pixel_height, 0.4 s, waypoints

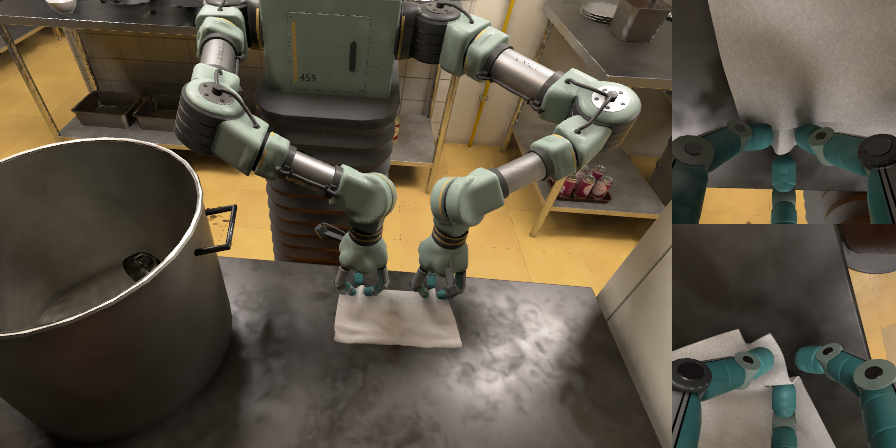R 66 679 518, 0 100 0, 85 0 53, 19, tips 0 -17 146, 16 9 146, -16 9 146. L 215 679 514, 0 100 -1, -89 0 -45, 19, tips 0 17 146, 15 -9 146, -15 -9 146. Camera 693, 2 70 72, 100 -3 0

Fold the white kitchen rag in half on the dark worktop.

R361288011500500500488t500505501i494497500m505496501 L429290011501500500488t500495500i495503500m506504500
